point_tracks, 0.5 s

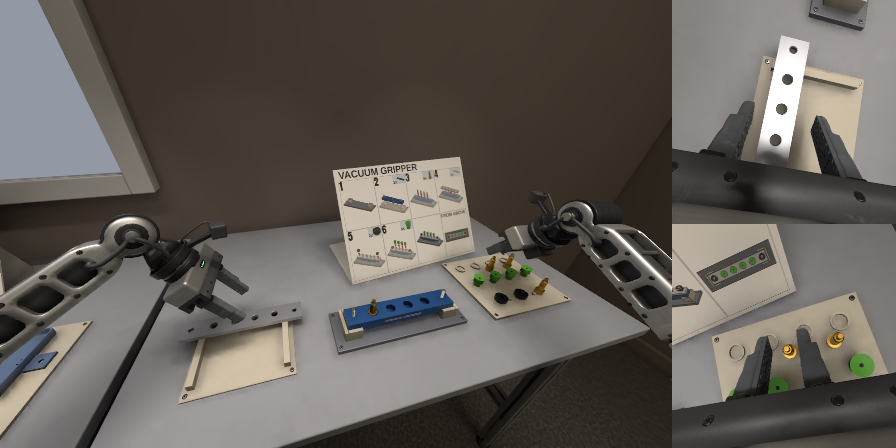R 427 67 589, -10 38 92, 99 -7 13, 27. L -190 152 441, 53 66 54, 24 49 -84, 59. Base. Camera 433, 0 -87 -50
0: (540.1, 233.0, 0.479)
1: (489.4, 249.3, 0.586)
2: (505.2, 247.7, 0.593)
10: (184.0, 266.7, 0.377)
11: (235.7, 317.2, 0.408)
12: (240.6, 285.8, 0.474)
base: (0.000, 0.000, 0.000)

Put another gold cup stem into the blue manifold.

0: (532.1, 247.0, 0.498)
1: (484.4, 260.4, 0.605)
2: (499.8, 258.7, 0.611)
